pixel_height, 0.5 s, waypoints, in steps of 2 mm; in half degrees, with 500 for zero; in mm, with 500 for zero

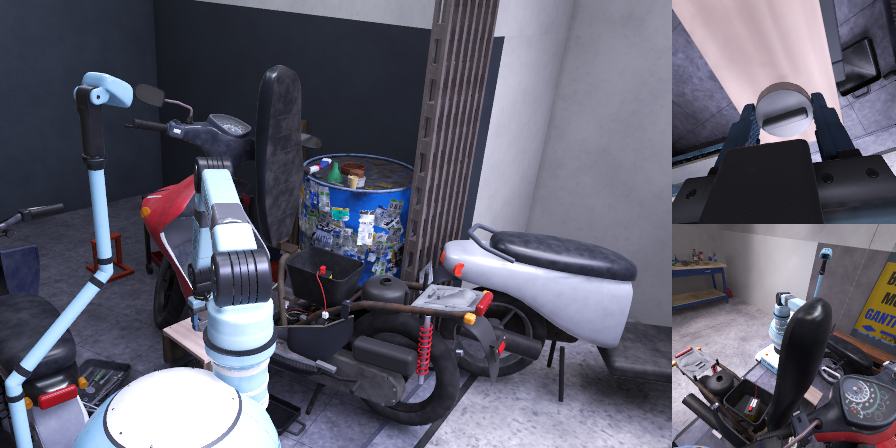R -419 1216 1828, 0 100 0, 78 0 62, 54. Camera 1674, 3 39 92, 100 -7 0

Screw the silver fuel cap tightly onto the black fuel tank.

R230286309499472500490
